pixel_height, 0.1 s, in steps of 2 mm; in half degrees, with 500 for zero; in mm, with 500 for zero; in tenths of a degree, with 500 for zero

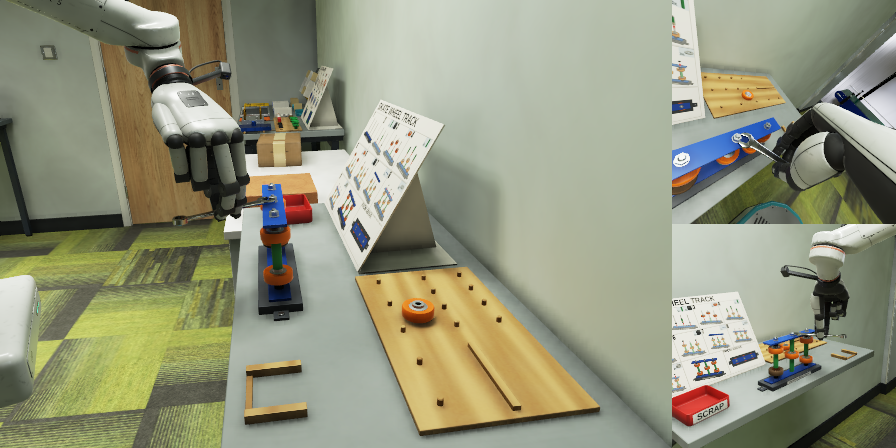R -182 231 712, 4 100 -4, 63 -6 -78, 8, tips 22 50 176, 34 79 178, 9 79 177, -14 61 79, -31 59 72. Base. Camera 1192, -1 35 94, 100 2 0

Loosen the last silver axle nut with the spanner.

R211206482500503500492t503523492i498489496m499492496r500500500l501500500 B500500500
